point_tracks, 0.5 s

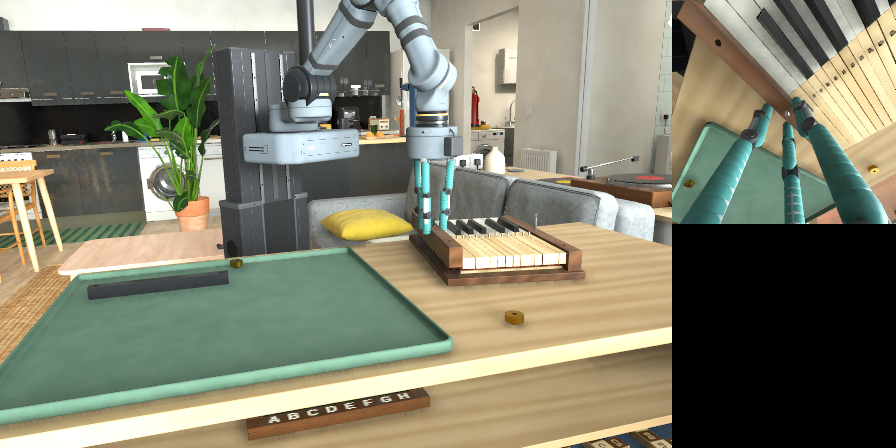R 194 1 1026, 3 98 22, 100 -4 4, 36. Base. Camera 303, -4 -98 -21
0: (430.1, 165.3, 1.000)
1: (416.0, 224.1, 1.025)
2: (442.8, 223.0, 1.027)
base: (0.000, 0.000, 0.000)

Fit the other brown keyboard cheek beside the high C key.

0: (430.3, 167.8, 1.002)
1: (418.4, 226.4, 1.027)
2: (441.0, 225.5, 1.029)
